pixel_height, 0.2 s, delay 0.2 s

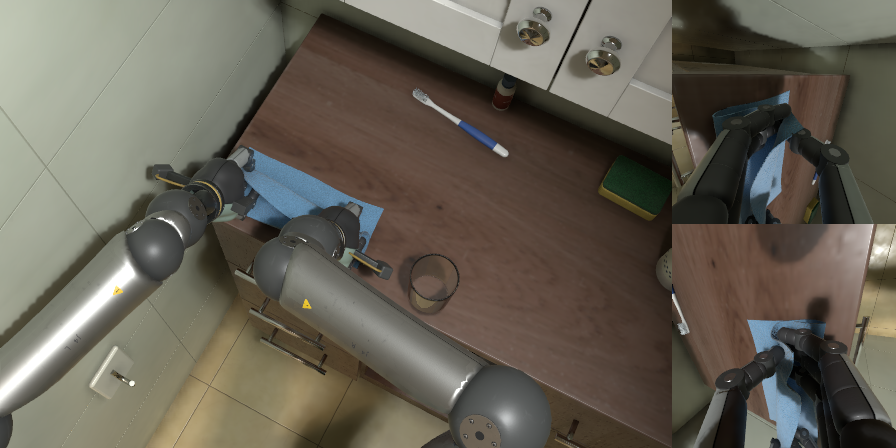R 18 1112 433, 22 88 41, -41 47 -79, 0, tips 0 -8 145, 23 3 146, 0 9 148, -23 2 146. L -136 1095 532, 28 71 65, 33 -70 63, 0, tips 0 5 144, 23 -2 146, 0 -11 150, -23 -29 146. Camera 1142, 0 93 37, 100 0 0

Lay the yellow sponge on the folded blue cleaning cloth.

R348229033500500500529t500484501i500520501m500513498r500519501 L246166051500500500529t500519500i500480501m500489497r500507500
